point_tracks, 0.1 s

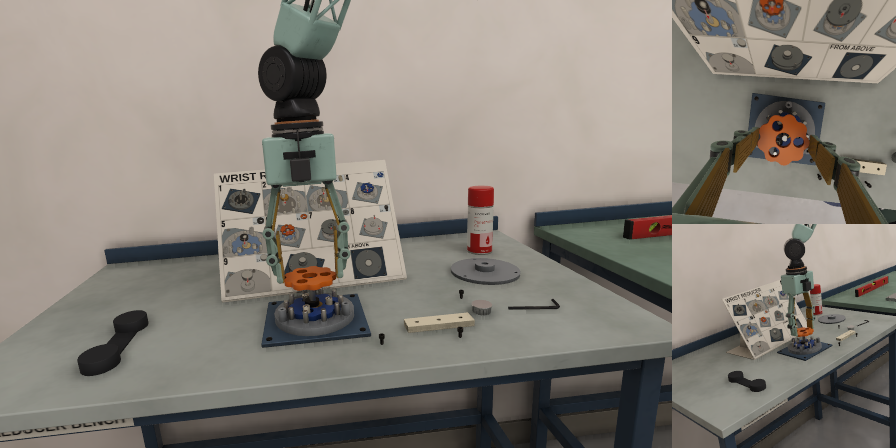R -49 80 755, 7 97 24, 99 -8 6, 96. Base. Camera 367, -6 -97 -25
0: (303.0, 202.9, 0.725)
1: (277.4, 268.8, 0.751)
2: (339.4, 263.2, 0.758)
base: (0.000, 0.000, 0.000)

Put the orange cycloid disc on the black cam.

0: (303.1, 204.1, 0.725)
1: (280.1, 269.8, 0.751)
2: (336.9, 264.6, 0.758)
